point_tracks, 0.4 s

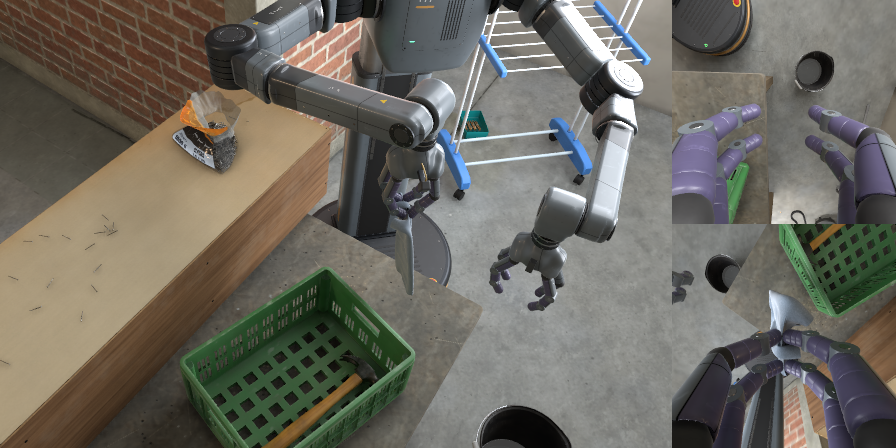R 145 -41 1350, -8 65 76, -99 5 -15, 0, tips 22 -11 175, 22 8 174, -22 9 174, -22 -10 174. L 412 146 1431, -7 65 76, 84 44 -30, 59, tips 22 40 176, 22 -39 176, -22 -39 176, -22 39 176. Camera 1354, 7 -65 -76
0: (413.3, 162.5, 1.259)
1: (408.0, 203.2, 1.351)
2: (398.8, 203.7, 1.348)
3: (0.022, -0.011, 0.175)
4: (0.022, 0.008, 0.174)
5: (-0.022, 0.009, 0.174)
6: (-0.022, -0.010, 0.174)
10: (535.2, 255.7, 1.340)
11: (535.4, 296.8, 1.419)
12: (502.4, 280.0, 1.443)
13: (0.022, 0.040, 0.176)
14: (0.022, -0.039, 0.176)
15: (-0.022, -0.039, 0.176)
16: (-0.022, 0.039, 0.176)

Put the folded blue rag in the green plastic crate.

0: (391.4, 169.2, 1.219)
1: (384.8, 210.9, 1.310)
2: (375.8, 212.5, 1.304)
3: (0.022, 0.000, 0.170)
4: (0.022, -0.005, 0.168)
5: (-0.022, -0.004, 0.168)
6: (-0.022, 0.004, 0.168)
10: (535.2, 255.9, 1.340)
11: (535.5, 297.0, 1.419)
12: (502.3, 280.1, 1.443)
